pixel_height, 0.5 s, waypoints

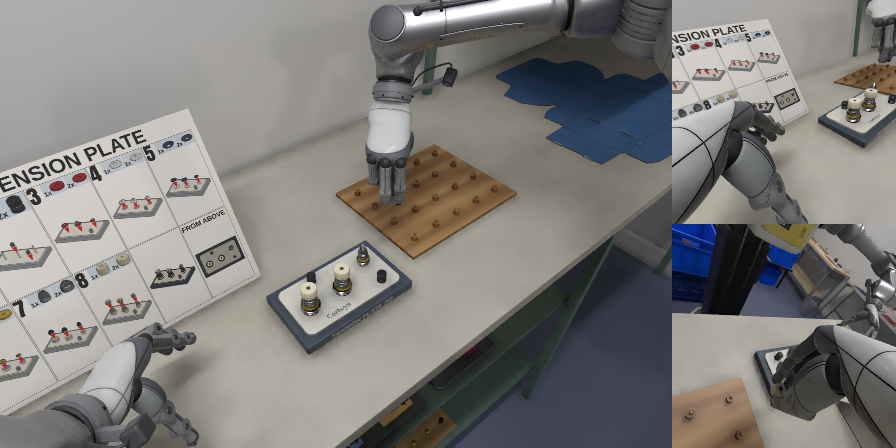R 79 484 597, 1 100 0, -23 0 -97, 9, tips 16 38 135, 26 63 135, 7 64 135, -11 46 62. L -206 523 277, 38 89 26, 31 14 -94, 104, tips 9 10 133, 25 -112 135, 6 -113 135, -11 -113 131. Base. Camera 601, -3 68 73, 100 4 0

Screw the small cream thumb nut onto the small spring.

R375208117499441499491t500507498i499497499m500497498r500500500 L187383078500500500500
